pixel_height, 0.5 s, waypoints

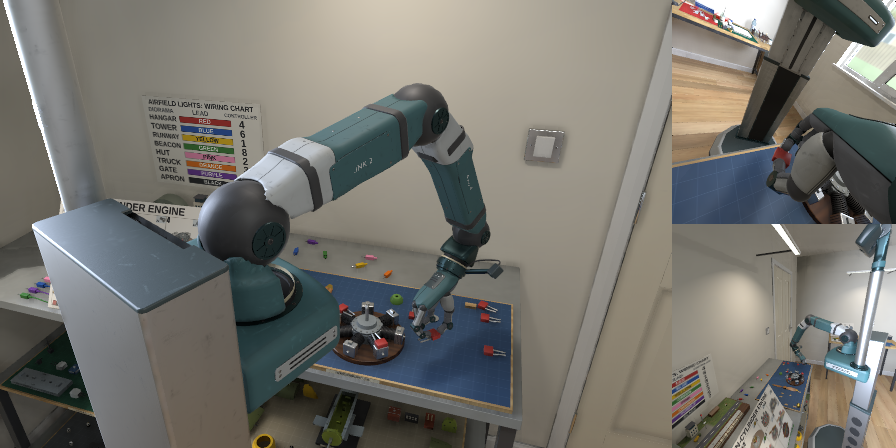R 197 693 807, 5 97 -25, -90 -6 -43, 8, tips 18 30 107, 18 61 108, 6 44 63. Base. Camera 794, 0 47 89, 100 1 0

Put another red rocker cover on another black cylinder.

R417326123497546449492t500503497i502492497m500500501 B500500500
